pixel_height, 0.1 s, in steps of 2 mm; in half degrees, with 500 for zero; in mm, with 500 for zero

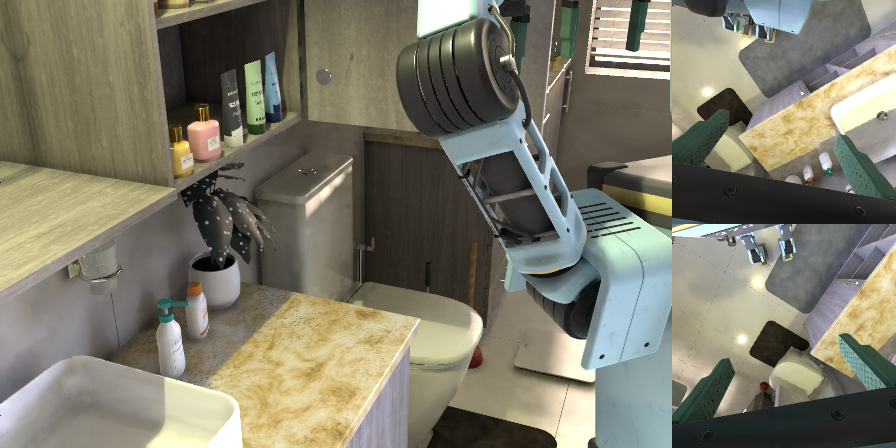R 398 220 1132, 0 100 0, -93 0 -36, 110. L 178 220 968, 0 100 0, -93 0 -36, 110. Camera 1690, -1 41 91, 100 2 0

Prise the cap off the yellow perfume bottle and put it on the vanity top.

L473072735500500500460
